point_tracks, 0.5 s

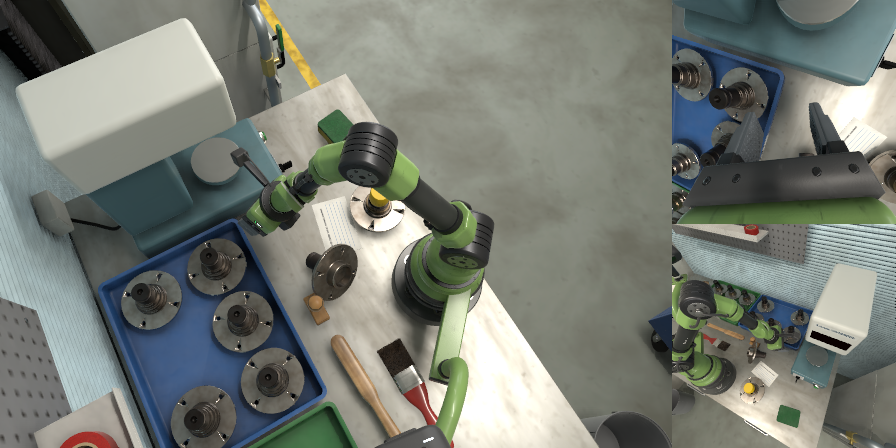R -145 -20 961, -45 17 87, 54 -73 42, 58. Camera 1032, 0 -36 -93
0: (281.0, 199.1, 0.856)
1: (245.5, 227.7, 0.945)
2: (270.3, 198.0, 0.978)

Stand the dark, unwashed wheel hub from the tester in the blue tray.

0: (290.7, 208.8, 0.890)
1: (274.8, 251.6, 0.980)
2: (299.9, 223.9, 1.013)
